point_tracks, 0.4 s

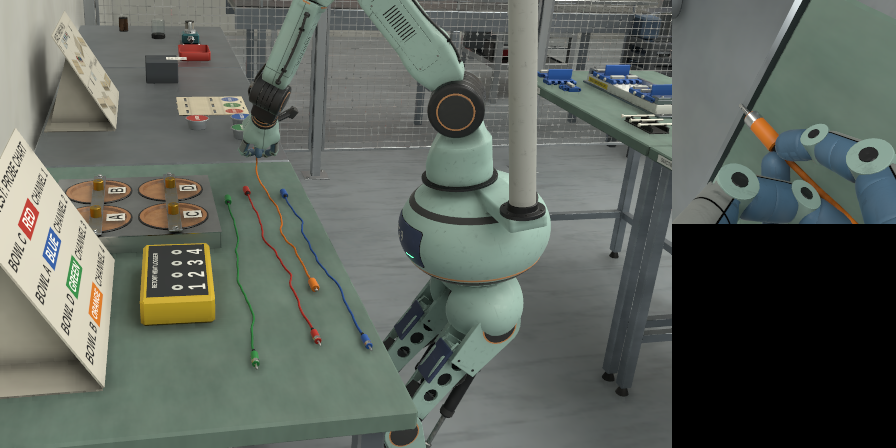R -198 -177 2014, -21 43 88, 11 90 -42, 13, tips 0 28 101, 8 -1 142, -8 -2 142. Base. Camera 689, 5 -92 -39
0: (261.2, 125.3, 1.909)
1: (254.3, 145.7, 2.021)
2: (255.2, 157.3, 2.007)
3: (0.000, 0.028, 0.101)
4: (0.008, -0.001, 0.142)
5: (-0.008, -0.002, 0.142)
base: (0.000, 0.000, 0.000)

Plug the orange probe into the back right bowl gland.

0: (249.0, 83.7, 1.868)
1: (243.5, 118.0, 1.967)
2: (242.9, 128.1, 1.943)
4: (-0.009, -0.003, 0.132)
5: (0.010, -0.004, 0.131)
